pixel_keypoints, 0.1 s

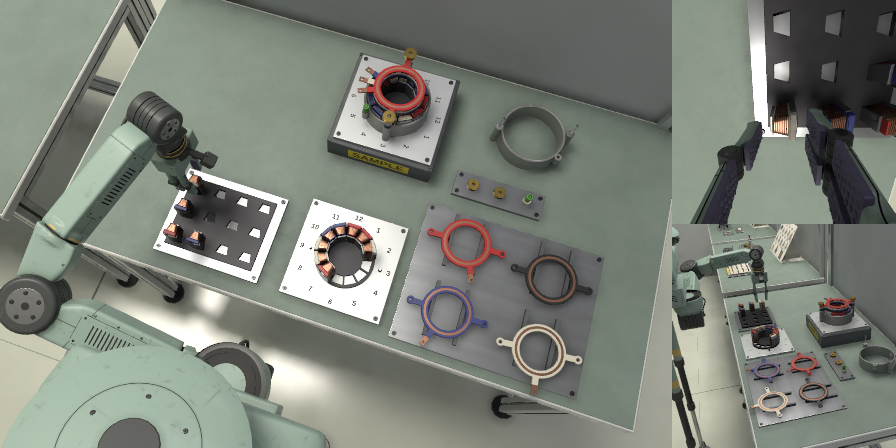R -304 -102 1196, 0 31 95, -32 90 -30, 42. Base. Camera 1193, 0 -31 -95

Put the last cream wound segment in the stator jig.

R342397522364414519352453520
